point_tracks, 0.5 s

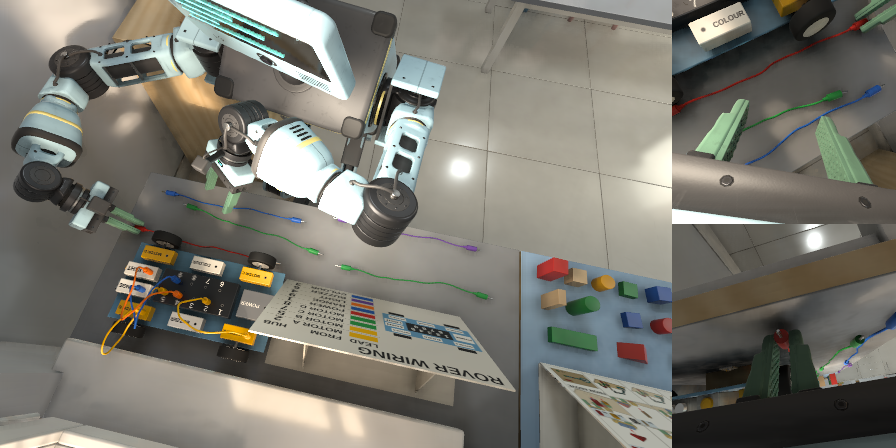R -493 6 870, 65 45 61, 25 -89 39, 11. L -263 -62 792, -44 62 65, -62 -73 28, 65. Base. Camera 1565, 5 -39 -92
0: (82.2, 201.6, 0.797)
1: (132.1, 231.1, 0.864)
2: (138.2, 219.8, 0.876)
10: (231.4, 155.7, 0.714)
11: (208.3, 182.2, 0.804)
12: (228.0, 209.1, 0.780)
base: (0.000, 0.000, 0.000)

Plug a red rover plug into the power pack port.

0: (69.0, 178.9, 0.721)
1: (126.7, 210.6, 0.786)
2: (131.0, 202.9, 0.794)
10: (231.5, 155.6, 0.714)
11: (208.3, 182.1, 0.804)
12: (228.1, 209.0, 0.780)
